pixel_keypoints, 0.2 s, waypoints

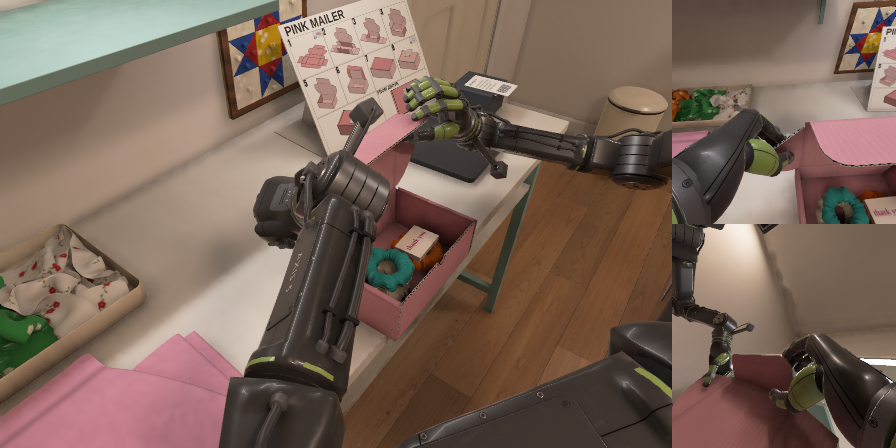R 120 -157 764, -88 30 -36, 18 -50 -85, 41, tips 15 18 124, 21 72 125, 4 76 125, -12 76 122, -28 78 110. L -42 -8 670, 20 32 93, 92 27 -29, 0, tips 16 -40 124, 20 -53 126, 4 -51 125, -13 -47 121, -28 -49 109. Base. Camera 596, 0 -77 -64

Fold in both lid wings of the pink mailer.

R637316507574364508584313507t500496500i500507500m500504500r500504500l500505500 L442439500t503473486i500518492m500504498r501503499l500499500 B500500500
